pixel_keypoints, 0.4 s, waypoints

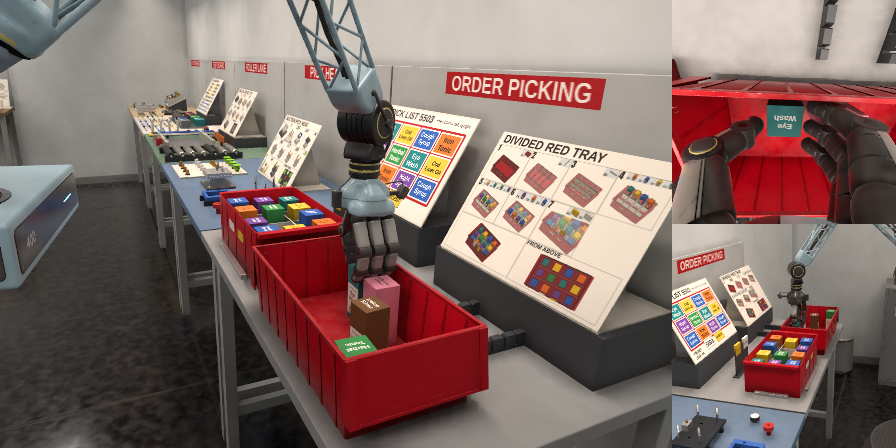R 50 78 977, -2 96 29, 42 27 -87, 54, tips 0 -40 176, 30 38 179, 0 37 179, -30 37 178. Base. Camera 508, 2 -95 -31

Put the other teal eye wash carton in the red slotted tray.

R526475501518554493531569509t500515497i500491498m500491498r500492499 B500500500
